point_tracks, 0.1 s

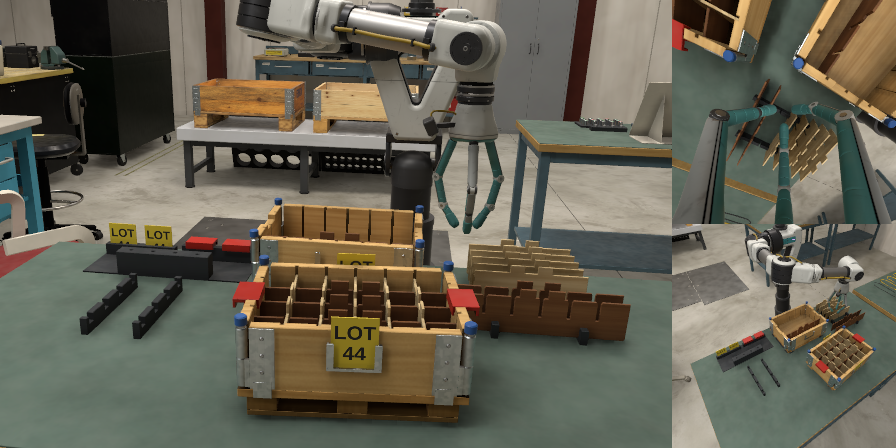R 222 -2 1085, -1 95 30, 12 -30 95, 27, tips 0 -20 200, 17 10 200, -17 10 200. Base. Camera 507, 2 -95 -31
0: (470.2, 152.5, 1.049)
1: (466.2, 226.1, 1.063)
2: (464.2, 217.9, 1.107)
3: (0.000, -0.020, 0.200)
4: (0.017, 0.010, 0.200)
5: (-0.017, 0.010, 0.200)
base: (0.000, 0.000, 0.000)

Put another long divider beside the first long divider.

0: (517.5, 157.2, 1.030)
1: (512.0, 232.1, 1.044)
2: (508.1, 223.5, 1.089)
